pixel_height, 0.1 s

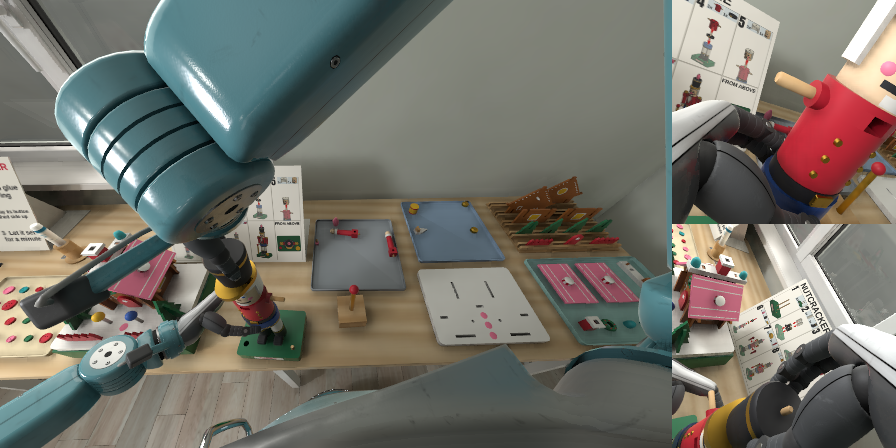R -156 259 174, 0 100 0, -64 0 77, 46, tips 15 13 125, 24 73 126, 7 75 126. L -162 469 175, 94 34 -1, 0 -1 -100, 48, tips 15 -13 124, 25 -76 126, 7 -77 126. Base. Head -16 48. Camera 624, 0 74 67, 100 0 0

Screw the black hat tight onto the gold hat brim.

R221254366500500500485t503517498i499493498m500490497 L257311155500499500485t502477496i498512498m499512497 B500500500
